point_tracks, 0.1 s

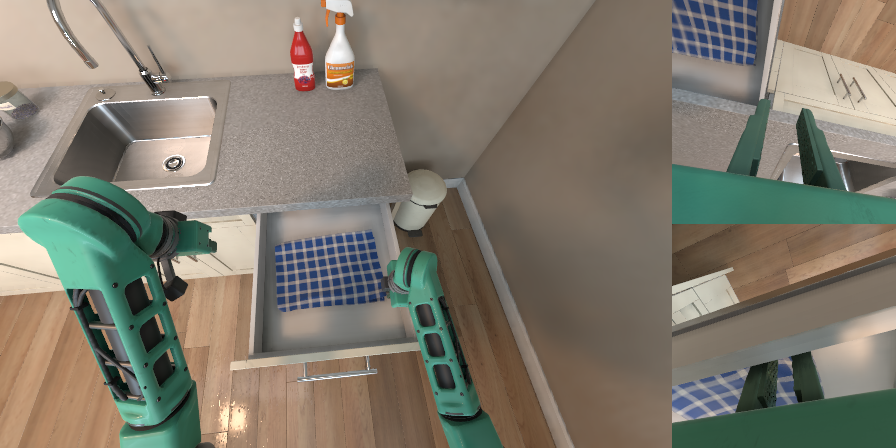R 160 204 733, -4 45 89, 2 89 -45, 15. L -268 49 501, -3 21 98, -100 8 -4, 30. Base. Head -6 63. Camera 768, 0 -45 -89
0: (399.8, 281.9, 0.626)
1: (388.1, 285.5, 0.741)
2: (389.6, 297.4, 0.726)
10: (165.3, 238.6, 0.384)
11: (190.8, 248.2, 0.500)
12: (215.9, 246.1, 0.502)
base: (0.000, 0.000, 0.000)
head: (-0.099, 1.099)

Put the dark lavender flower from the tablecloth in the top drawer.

0: (399.6, 280.2, 0.615)
1: (388.6, 284.4, 0.730)
2: (390.0, 296.6, 0.714)
10: (165.1, 238.6, 0.384)
11: (190.7, 248.2, 0.500)
12: (215.8, 246.1, 0.502)
